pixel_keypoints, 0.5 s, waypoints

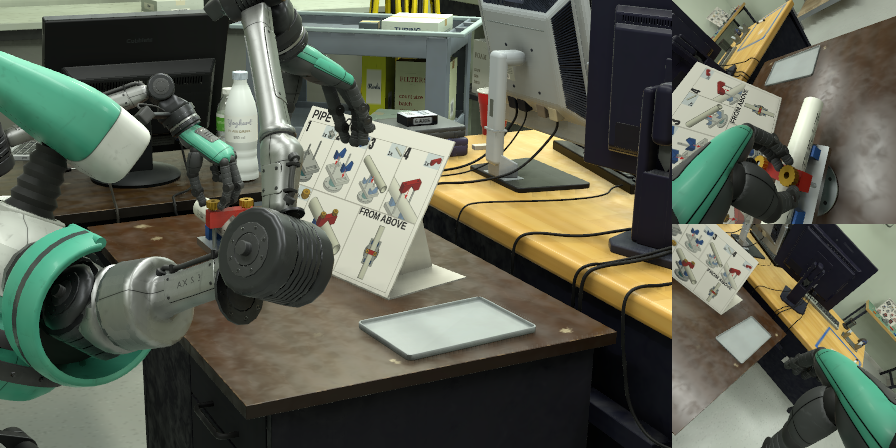R -28 -106 1435, 0 96 29, 77 -18 62, 96, tips 15 -12 123, 21 106 124, 4 106 125, -13 107 122, -28 104 102. L -224 -42 2036, -1 95 30, -95 -10 30, 25, tips 15 -28 123, 24 -67 125, 6 -68 124, -10 -40 65, -21 -39 59. Base. Camera 700, 0 -96 -29

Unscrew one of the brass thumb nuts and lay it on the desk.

R477236499441385500511366500 L375367500368462497386464502t500491499i499507499m500507499r500500499l500500500 B500500500
